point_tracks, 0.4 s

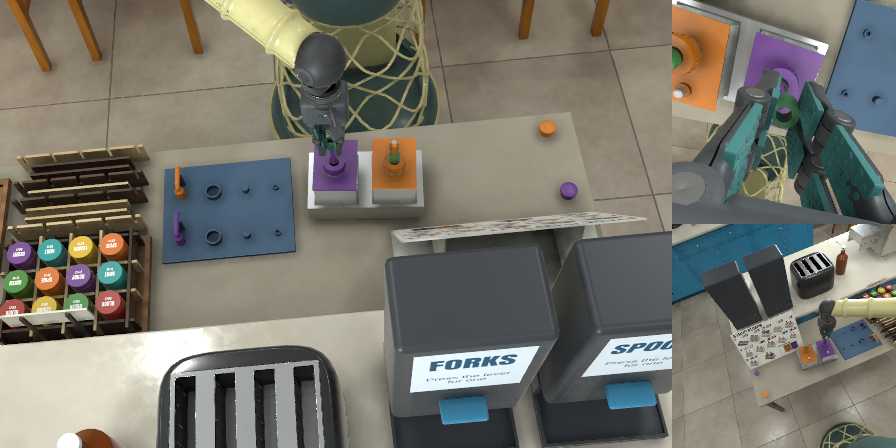R -12 -158 1480, 6 46 89, -100 2 6, 17. Camera 2289, -5 -45 -89
0: (323.9, 100.5, 1.374)
1: (338.6, 138.6, 1.479)
2: (319.1, 139.1, 1.481)

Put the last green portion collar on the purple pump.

0: (325.1, 101.0, 1.393)
1: (337.8, 138.6, 1.499)
2: (321.9, 139.0, 1.501)
